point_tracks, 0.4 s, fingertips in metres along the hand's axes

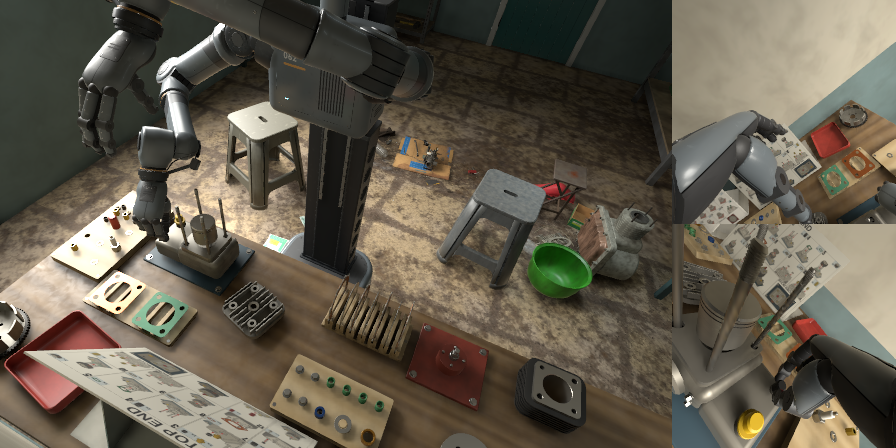R -430 23 989, -10 69 72, -10 71 -69, 3, tips 17 32 123, 24 58 125, 6 45 64, -14 43 56. L -337 -160 632, -9 69 72, 43 -63 65, 96, tips 17 13 122, 29 -106 123, 6 -107 125, -18 -107 121. Base. Camera 832, 9 -69 -72
0: (150.5, 196.9, 0.903)
1: (163.8, 228.9, 0.997)
2: (160.1, 235.6, 0.981)
3 thumb: (0.017, 0.032, 0.123)
4 index: (0.024, 0.058, 0.125)
5 middle: (0.006, 0.045, 0.064)
6 ring: (-0.014, 0.043, 0.056)
10: (97.1, 46.3, 0.545)
11: (149.6, 106.4, 0.669)
12: (92.7, 140.3, 0.594)
13 thumb: (0.017, 0.013, 0.122)
14 index: (0.029, -0.106, 0.123)
15 middle: (0.006, -0.107, 0.125)
16 ring: (-0.018, -0.107, 0.121)
base: (0.000, 0.000, 0.000)

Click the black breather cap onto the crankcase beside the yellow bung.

0: (149.9, 194.8, 0.900)
1: (163.1, 227.6, 0.993)
2: (159.8, 233.4, 0.979)
3 thumb: (0.021, 0.050, 0.117)
4 index: (0.023, 0.041, 0.117)
6 ring: (-0.013, 0.043, 0.056)
10: (97.3, 46.0, 0.545)
11: (149.7, 106.1, 0.670)
12: (92.8, 140.0, 0.594)
